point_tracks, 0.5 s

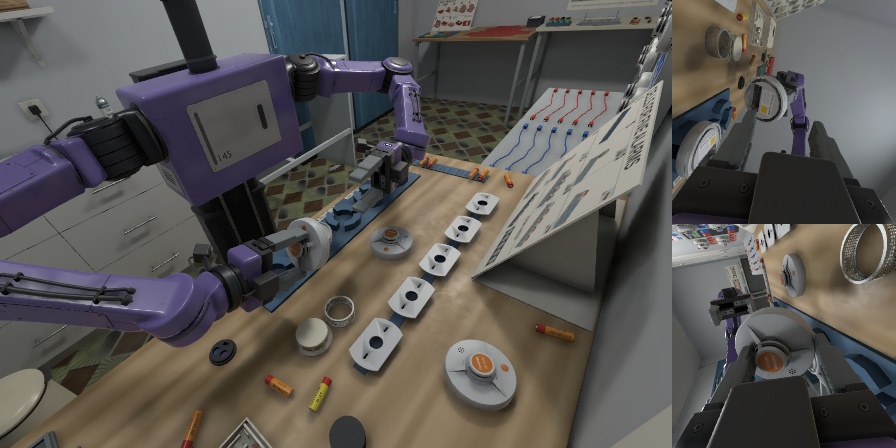R -69 55 538, 65 -27 71, -8 90 42, 71. L 46 -61 584, -61 59 -53, -12 -73 -68, 64. Base. Camera 485, -13 -77 -62
0: (237.4, 280.9, 0.453)
1: (297.1, 230.8, 0.519)
2: (295.8, 274.7, 0.558)
10: (390.1, 161.6, 0.648)
11: (357.0, 173.5, 0.556)
12: (360.1, 207.9, 0.613)
base: (0.000, 0.000, 0.000)

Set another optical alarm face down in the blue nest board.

0: (278.1, 273.1, 0.496)
1: (323.1, 216.2, 0.537)
2: (328.9, 248.7, 0.586)
10: (392.1, 165.8, 0.645)
11: (356.6, 174.0, 0.554)
12: (359.9, 210.3, 0.606)
